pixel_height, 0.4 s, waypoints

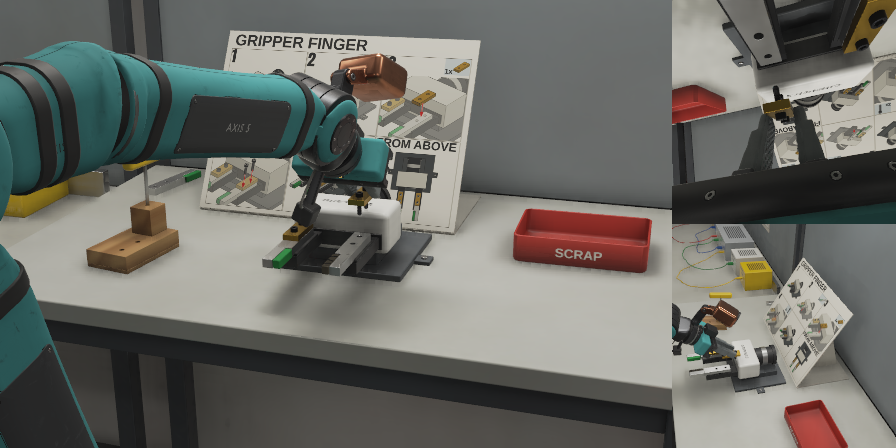R 27 407 1280, 27 60 76, -94 0 33, 21. Base. Camera 536, -1 34 94, 100 2 0

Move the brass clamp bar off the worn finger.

R372188112500500500479 B500500500
